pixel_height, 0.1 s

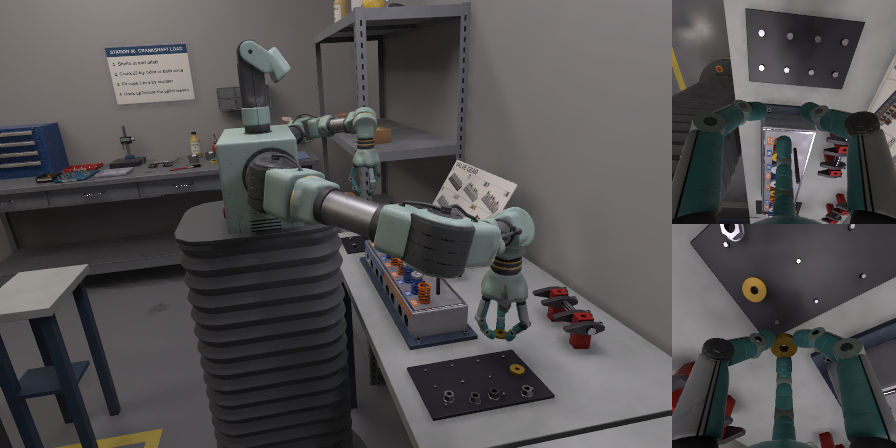R 324 552 790, 0 100 0, -64 0 77, 22, tips 0 -19 146, 17 10 146, -17 10 146. L 86 401 1452, 0 100 0, 70 0 71, 41, tips 0 28 146, 25 -14 146, -25 -14 147. Base. Camera 625, -2 34 94, 100 6 0

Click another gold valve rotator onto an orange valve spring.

R478310112500500500486t500511495i485493493m516491492 L366189224500500500501t500499500i500500500m500500500 B500500500
